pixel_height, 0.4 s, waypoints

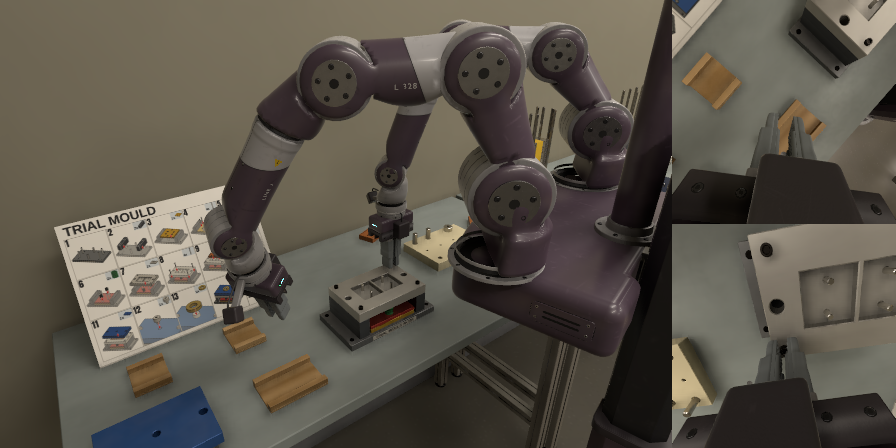R 103 547 904, 0 100 -1, -82 -1 -57, 9. L -131 495 664, 18 91 37, 90 0 -44, 14. Base. Camera 644, -2 44 90, 100 5 0

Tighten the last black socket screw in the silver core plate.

R389259097500603499499 L277308148 B500500500
